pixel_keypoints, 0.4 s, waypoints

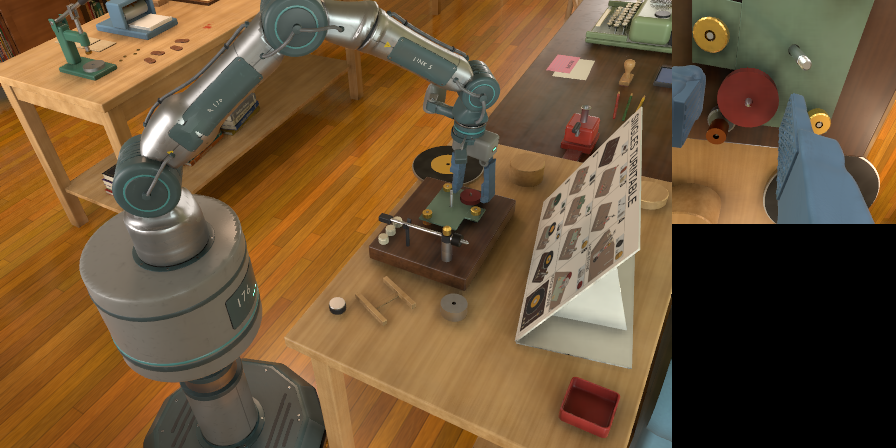R 273 -83 1305, 2 73 68, -80 -40 45, 56. Base. Camera 876, -10 -77 -63

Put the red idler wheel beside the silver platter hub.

R629384507636458508609442504 B500499500
